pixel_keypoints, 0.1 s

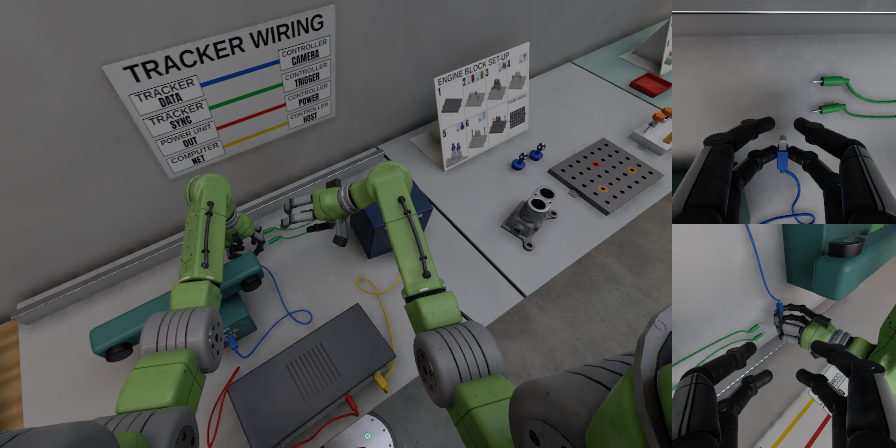R -87 -10 754, -72 25 64, -68 -12 -72, 59, tips 18 -38 147, 18 38 147, -18 22 146, -18 -22 147. L -236 69 890, 11 52 84, 88 -44 16, 20, tips 18 18 146, 18 -18 146, -18 -13 145, -18 11 145. Base. Head -6 55. Camera 1667, 0 -57 -82

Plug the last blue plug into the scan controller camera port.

R493500551472520548444515546t500500500i500500500m500500500r500500499 L395497488427522485411533495t500500500i500500500m500513494r500485493 B500500500 E500500
